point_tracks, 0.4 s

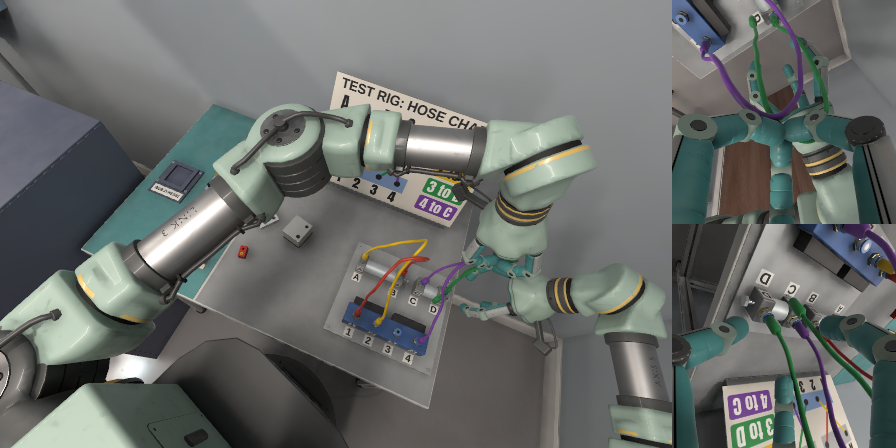R 299 155 650, -55 20 81, -74 -56 -36, 65, tips 0 -40 147, 35 20 147, -35 20 147. L 272 65 512, 23 57 79, 38 -80 46, 0, tips 0 7 135, 7 -4 130, -6 -6 135. Base. Camera 765, 9 -47 -88
0: (535.2, 294.8, 0.553)
1: (485.6, 304.7, 0.666)
2: (462.8, 285.8, 0.635)
3: (0.000, -0.040, 0.147)
4: (0.035, 0.020, 0.147)
5: (-0.035, 0.020, 0.147)
10: (513.5, 220.7, 0.416)
11: (497.1, 256.3, 0.516)
12: (495.5, 266.5, 0.507)
13: (0.000, 0.007, 0.135)
14: (0.007, -0.004, 0.130)
15: (-0.006, -0.006, 0.135)
base: (0.000, 0.000, 0.000)

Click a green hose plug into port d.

0: (535.1, 294.6, 0.554)
1: (485.5, 304.6, 0.666)
2: (462.7, 285.6, 0.635)
4: (0.036, 0.020, 0.147)
5: (-0.034, 0.020, 0.147)
10: (526.8, 215.8, 0.414)
11: (507.9, 252.4, 0.513)
12: (506.5, 262.6, 0.504)
13: (0.000, -0.004, 0.126)
14: (0.002, -0.001, 0.125)
15: (0.008, 0.005, 0.122)
